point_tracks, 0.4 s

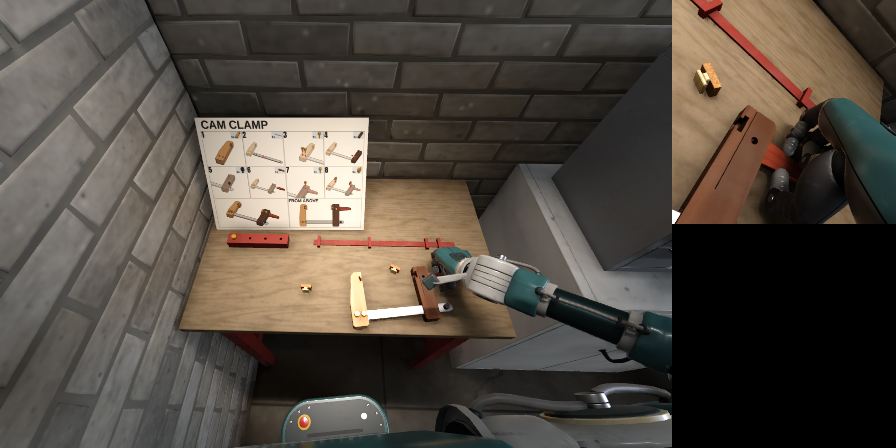R 260 136 719, 2 61 79, -8 -79 61, 6, tips 18 31 107, 19 61 108, 6 44 67, -10 41 59, -21 38 54. Base. Head -5 55. Camera 676, 0 -57 -82
0: (451.1, 251.5, 0.624)
1: (438.5, 281.2, 0.711)
2: (435.4, 271.9, 0.727)
3: (0.018, 0.031, 0.107)
4: (0.019, 0.061, 0.108)
5: (0.006, 0.044, 0.067)
6: (-0.010, 0.041, 0.059)
7: (-0.021, 0.038, 0.054)
base: (0.000, 0.000, 0.000)
head: (-0.083, 0.963)

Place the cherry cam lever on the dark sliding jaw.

0: (448.9, 251.5, 0.623)
1: (436.1, 280.0, 0.712)
2: (433.8, 272.9, 0.725)
3: (0.018, 0.037, 0.104)
4: (0.020, 0.054, 0.105)
5: (0.006, 0.044, 0.066)
6: (-0.010, 0.040, 0.058)
7: (-0.020, 0.038, 0.054)
